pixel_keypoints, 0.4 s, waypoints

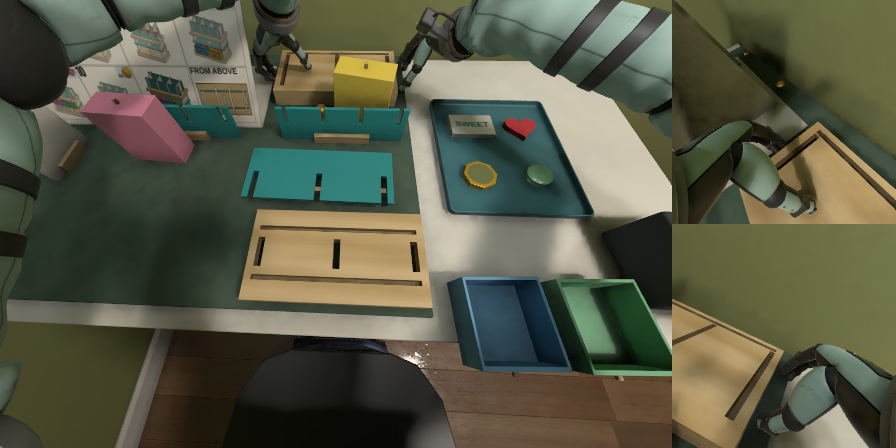R 136 -306 459, -41 29 87, 11 -93 36, 54, tips 13 6 105, 17 73 106, 4 73 105. L -95 -316 456, 35 8 93, 94 0 -35, 66, tips 13 0 105, 18 -78 105, 4 -79 105. Base. Camera 1127, -1 -41 -91

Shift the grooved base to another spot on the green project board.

R612181517564298504563263513t499499500i500500500m500500500 L414183495475260494436276499t500500500i500500500m500500500 B500500500
